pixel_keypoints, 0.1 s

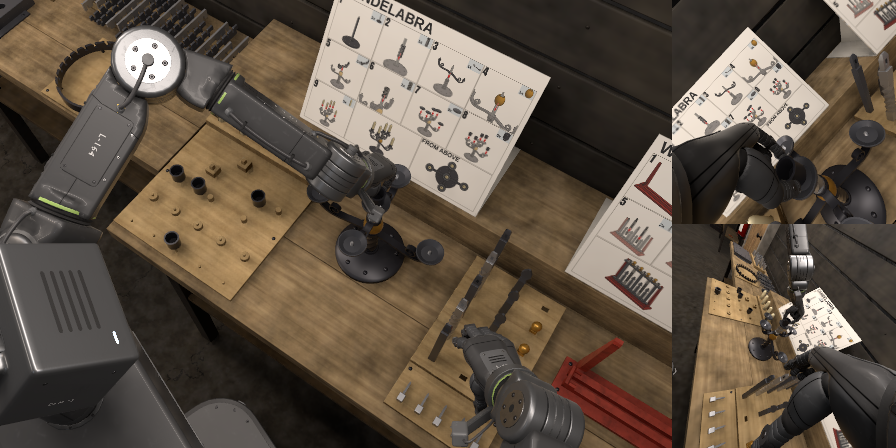R 183 206 870, -1 46 89, -18 -87 45, 81, tips 13 -10 103, 18 89 104, 3 89 105, -11 90 102, -24 88 86. L 71 -51 1113, -2 46 89, -67 66 -35, 12, tips 13 -22 104, 14 -58 105, 6 -37 55, -8 -34 50, -18 -33 45. Base. Camera 1190, 1 -46 -89

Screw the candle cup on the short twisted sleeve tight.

R651684501642777501622669501 L544398501533457505544453497t503477492i502525491m500499498r500499498l500499499 B500500500
